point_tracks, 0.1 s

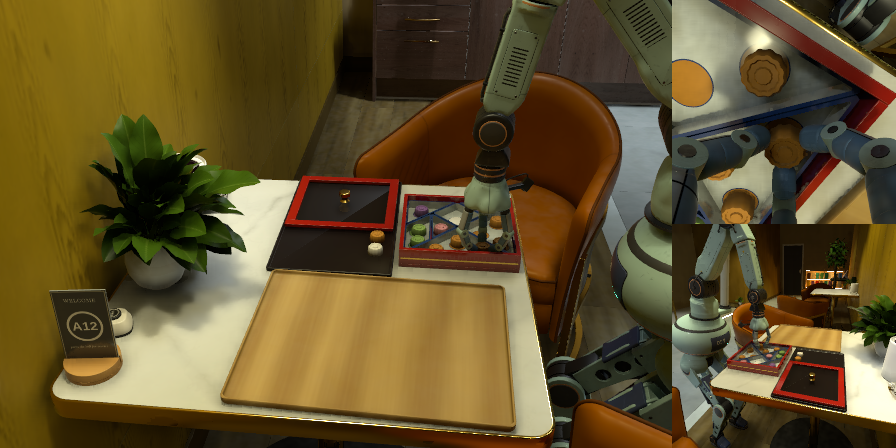R 293 40 1402, 2 87 50, -13 50 -86, 25, tips 0 -20 147, 18 11 146, -18 10 146. Base. Camera 1538, -2 -86 -50
0: (487.0, 189.4, 1.342)
1: (481.3, 237.1, 1.421)
2: (482.3, 248.9, 1.383)
3: (0.000, -0.020, 0.147)
4: (0.018, 0.011, 0.146)
5: (-0.018, 0.010, 0.146)
base: (0.000, 0.000, 0.000)

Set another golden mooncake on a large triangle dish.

0: (487.1, 189.3, 1.342)
1: (481.4, 238.9, 1.415)
2: (482.1, 246.8, 1.389)
3: (0.000, -0.014, 0.145)
4: (0.013, 0.007, 0.144)
5: (-0.011, 0.005, 0.143)
